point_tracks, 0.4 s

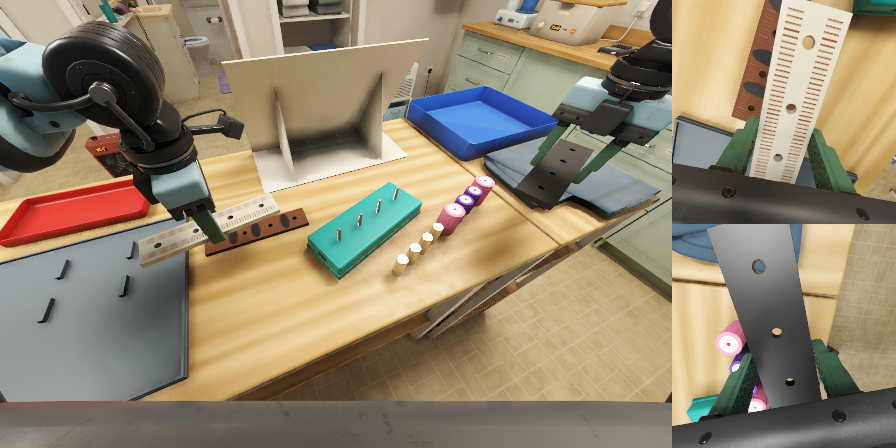R 388 -100 390, 0 63 77, 66 58 -47, 55. L -201 -1 364, 0 63 77, 52 66 -54, 49. Base. Head 0 51. Camera 384, 0 -63 -77
0: (628.2, 90.2, 0.297)
1: (534.7, 155.9, 0.408)
2: (583.6, 175.9, 0.372)
10: (169.5, 159.0, 0.271)
11: (216.2, 237.0, 0.345)
12: (206.9, 208.8, 0.383)
base: (0.000, 0.000, 0.000)
head: (0.000, 0.885)

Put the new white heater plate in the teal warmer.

0: (628.5, 90.0, 0.297)
1: (537.6, 156.9, 0.405)
2: (580.1, 174.3, 0.374)
10: (248.2, 155.4, 0.273)
11: (278.4, 230.7, 0.351)
12: (263.3, 207.8, 0.382)
